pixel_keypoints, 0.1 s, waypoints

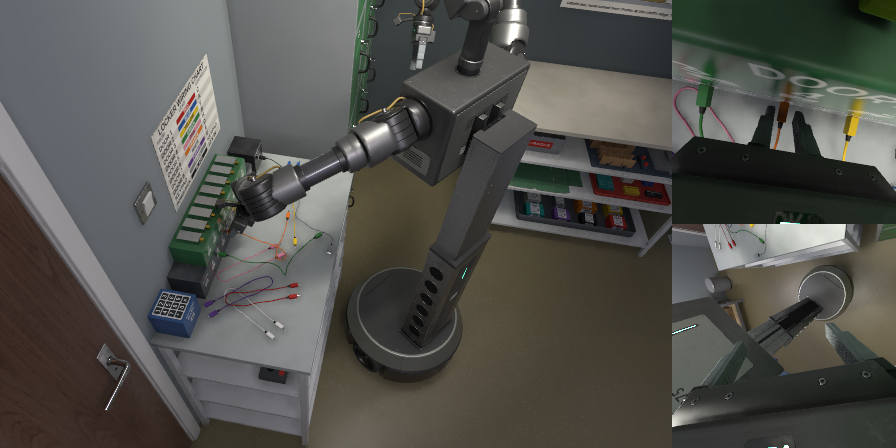R 271 -536 1578, -12 95 29, 1 -30 96, 110. L -356 21 1629, -46 51 73, 17 -75 63, 26. Base. Camera 1348, 5 -63 -77

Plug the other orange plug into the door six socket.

R585206500 L411478493402497494398512494 B500500500
